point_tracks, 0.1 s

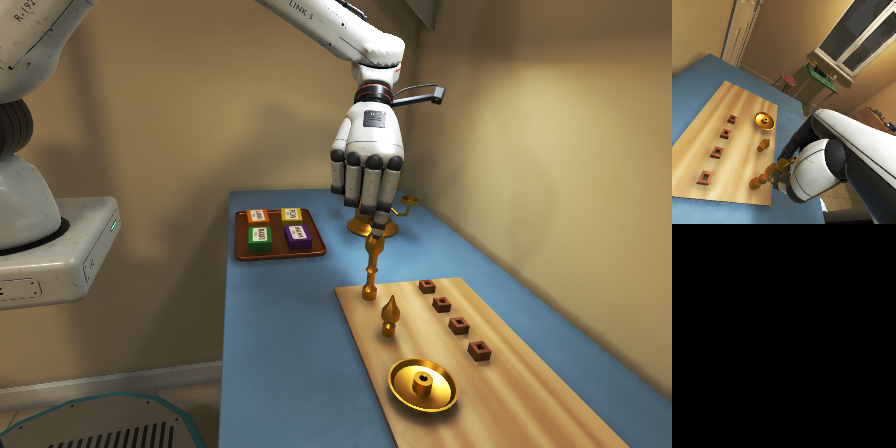R 67 -1 623, -5 93 35, -9 35 -93, 2, tips 22 48 176, 23 82 178, 9 62 100, -14 57 89, -30 56 80. Base. Camera 392, 5 -92 -39
0: (382.8, 149.9, 0.581)
1: (375.7, 220.3, 0.634)
2: (375.8, 225.0, 0.613)
3: (0.022, 0.048, 0.176)
4: (0.023, 0.082, 0.178)
5: (0.009, 0.062, 0.100)
6: (-0.014, 0.057, 0.089)
7: (-0.030, 0.056, 0.080)
base: (0.000, 0.000, 0.000)

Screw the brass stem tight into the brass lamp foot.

0: (384.1, 137.7, 0.576)
1: (376.9, 209.9, 0.628)
2: (377.1, 213.8, 0.609)
3: (0.023, 0.065, 0.171)
4: (0.026, 0.065, 0.172)
5: (0.009, 0.062, 0.096)
6: (-0.014, 0.057, 0.085)
7: (-0.029, 0.056, 0.077)
